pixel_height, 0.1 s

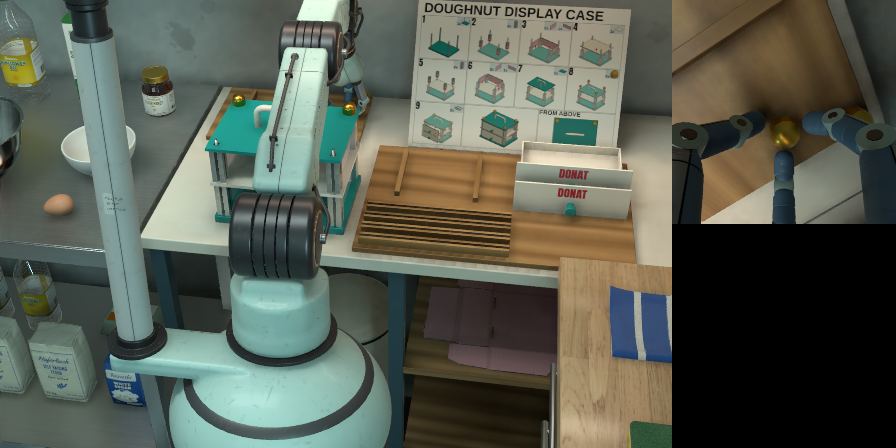R -15 1056 1774, 4 98 19, 94 -10 32, 35, tips 0 -26 146, 22 13 146, -21 12 146. Base. Camera 1088, -2 61 79, 100 3 0

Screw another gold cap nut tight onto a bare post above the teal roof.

R345106029500500500495t500502500i499499500m502499500 B500500500
